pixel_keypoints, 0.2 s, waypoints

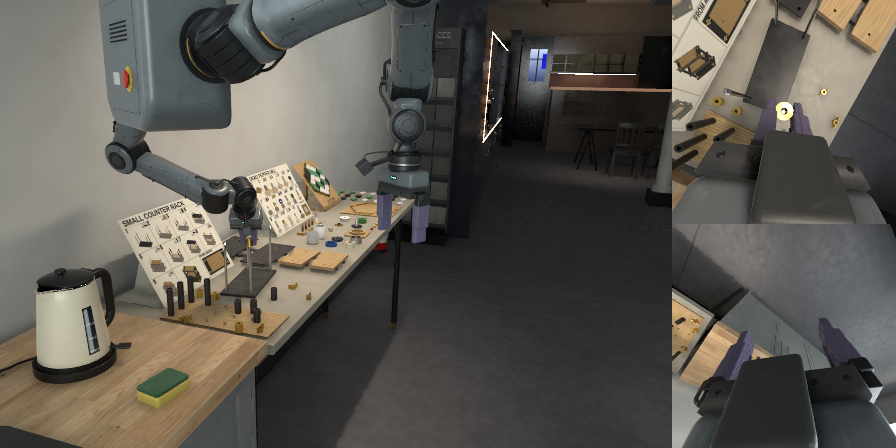R 130 11 1083, -2 96 26, 56 23 -79, 94. L -273 49 1708, -1 68 73, 100 0 1, 23. Base. Camera 690, 2 -96 -26

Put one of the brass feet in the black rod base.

R566419500 L409484501417524501411524502 B500500500
